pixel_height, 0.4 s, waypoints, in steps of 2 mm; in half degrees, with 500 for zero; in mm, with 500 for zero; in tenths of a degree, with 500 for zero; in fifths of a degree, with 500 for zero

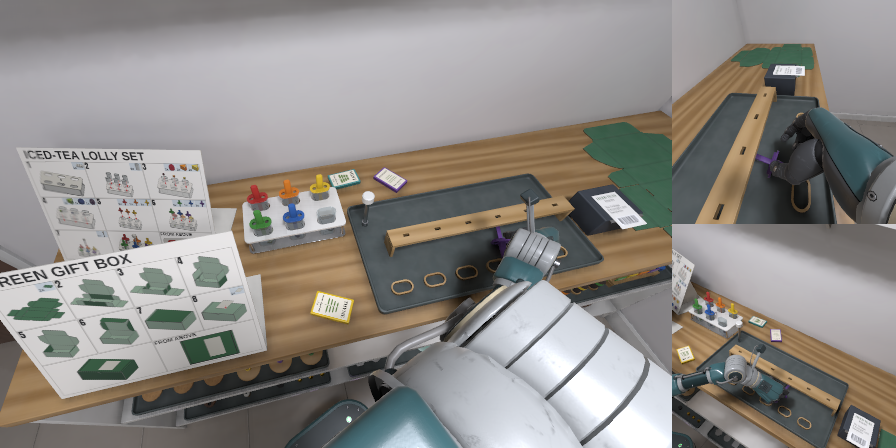R 452 617 407, -3 79 61, 100 0 5, 21, tips 15 22 125, 16 72 126, 7 44 74, -10 40 66, -21 39 60. Base. Head -34 54. Camera 1590, 0 81 58, 100 0 0

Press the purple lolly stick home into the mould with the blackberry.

R508241465500500500499t500500500i500500500m500500500r500500500l500500500 B500500500
